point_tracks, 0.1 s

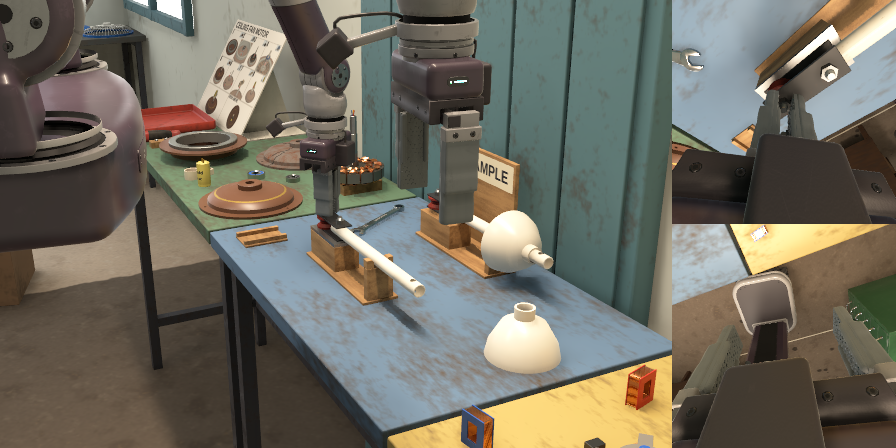R 88 -30 749, 2 94 35, 27 33 -91, 94. L -15 -29 1390, 1 94 34, -46 31 -83, 13. Camera 1368, -2 -94 -35
0: (434.9, 56.2, 0.707)
1: (409.8, 172.8, 0.800)
2: (457.5, 209.9, 0.697)
10: (325.0, 135.7, 1.349)
11: (321.7, 208.4, 1.377)
12: (330.9, 202.7, 1.404)

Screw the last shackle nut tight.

0: (434.8, 56.2, 0.707)
1: (409.8, 172.8, 0.800)
2: (457.5, 209.9, 0.697)
10: (325.2, 135.8, 1.349)
11: (319.7, 207.6, 1.381)
12: (333.0, 203.6, 1.399)
